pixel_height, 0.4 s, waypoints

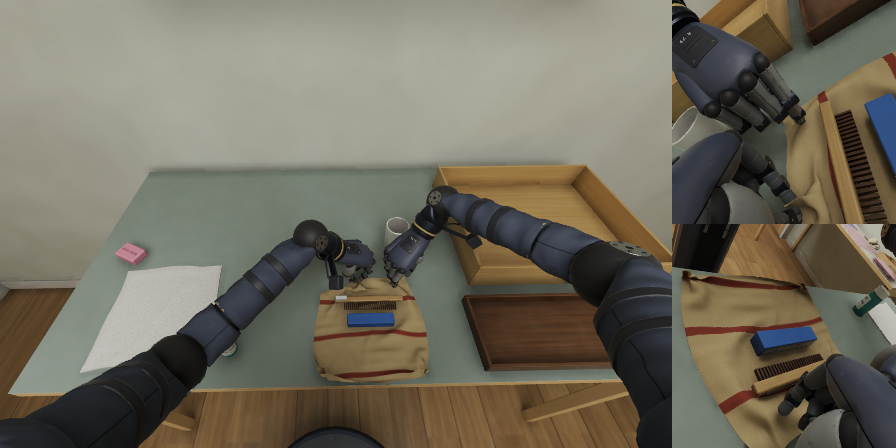R 167 642 380, 0 100 -1, -78 -1 -63, 20, tips 15 23 124, 15 71 125, 7 44 74, -10 40 66, -22 39 60. L 56 649 385, 2 100 0, -95 2 -33, 0, tips 16 -39 123, 18 -54 124, 7 -45 63, -10 -43 56, -22 -42 51. Base. Head 0 49. Camera 674, 0 75 66, 100 0 0

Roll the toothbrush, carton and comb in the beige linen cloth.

R397278024502522498501t500500500i499499500m499500500r500500499l500500500 L357277025500500500501t501485494i502514494m500500500r500501500l500500500 B500500500
